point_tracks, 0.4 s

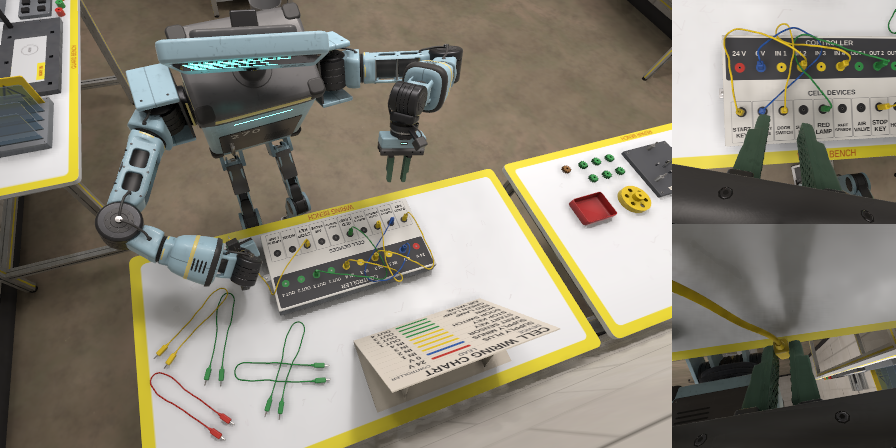R -325 62 1106, -43 -28 86, -86 43 -29, 12. L 162 -128 955, -3 80 60, -100 3 -9, 28. Base. Camera 1056, 7 -46 -88
0: (238.6, 256.7, 1.003)
1: (235.9, 240.6, 1.111)
2: (226.3, 245.1, 1.101)
10: (401.7, 133.4, 0.882)
11: (386.5, 175.8, 0.953)
12: (403.8, 175.5, 0.957)
base: (0.000, 0.000, 0.000)

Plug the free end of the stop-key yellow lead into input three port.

0: (236.1, 251.8, 0.948)
1: (231.8, 236.9, 1.055)
2: (225.4, 239.8, 1.049)
10: (401.7, 133.3, 0.882)
11: (386.5, 175.7, 0.952)
12: (403.8, 175.4, 0.957)
